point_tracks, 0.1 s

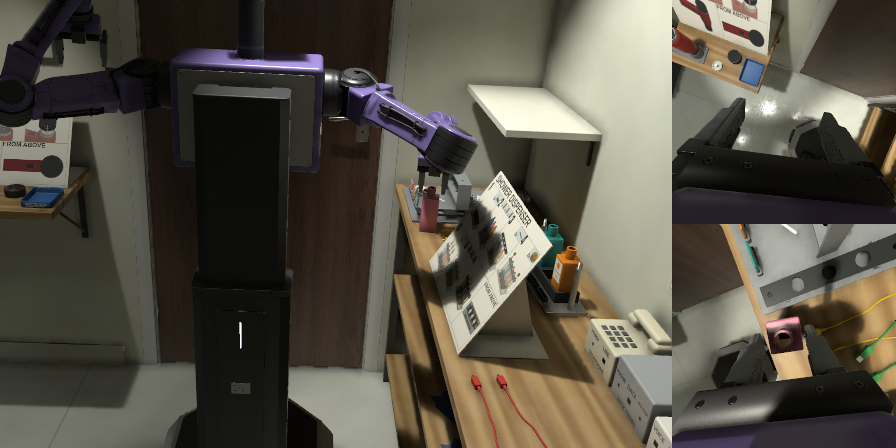R 272 -103 1949, 0 71 70, 99 11 -11, 52. L -651 -425 1770, -20 64 74, 97 2 24, 94. Base. Camera 828, 5 -91 -41
0: (435.6, 153.2, 1.865)
1: (418.6, 185.2, 1.953)
2: (444.1, 187.8, 1.945)
10: (78.1, 17.4, 1.682)
11: (105.2, 59.4, 1.784)
12: (58.2, 55.9, 1.757)
base: (0.000, 0.000, 0.000)

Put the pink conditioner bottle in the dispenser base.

0: (435.2, 155.9, 1.871)
1: (418.3, 187.6, 1.959)
2: (443.8, 190.2, 1.951)
10: (78.0, 17.4, 1.681)
11: (105.1, 59.4, 1.784)
12: (58.1, 56.0, 1.757)
